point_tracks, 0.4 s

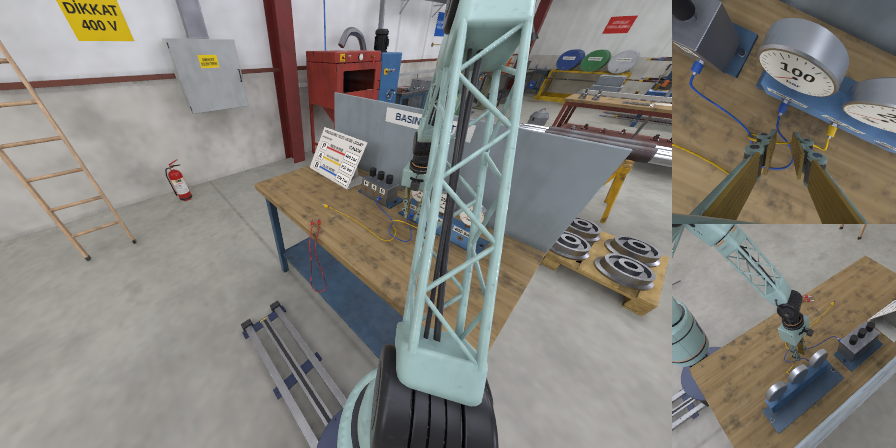R 352 -48 1041, 8 71 70, 85 32 -42, 29. Base. Camera 716, 0 -78 -62
0: (415.1, 191.6, 0.957)
1: (405.5, 211.0, 1.051)
2: (416.0, 214.2, 1.030)
base: (0.000, 0.000, 0.000)

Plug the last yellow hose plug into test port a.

0: (392.4, 186.4, 0.990)
1: (383.4, 206.1, 1.080)
2: (393.8, 207.5, 1.071)
